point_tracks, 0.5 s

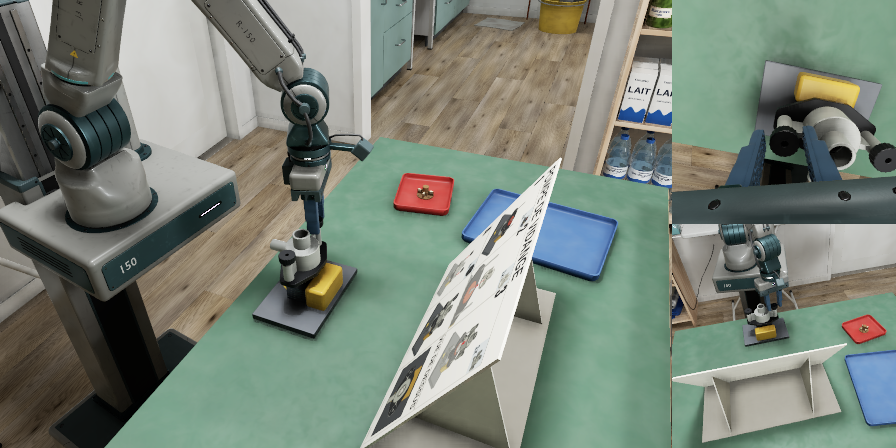R -35 -8 932, 5 81 58, -16 58 -80, 35. Camera 674, -4 -81 -59
0: (309.6, 157.3, 0.861)
1: (317.6, 209.6, 0.953)
2: (311.8, 227.9, 0.910)

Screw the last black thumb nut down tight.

0: (309.6, 157.4, 0.861)
1: (315.9, 215.3, 0.940)
2: (313.7, 222.0, 0.924)
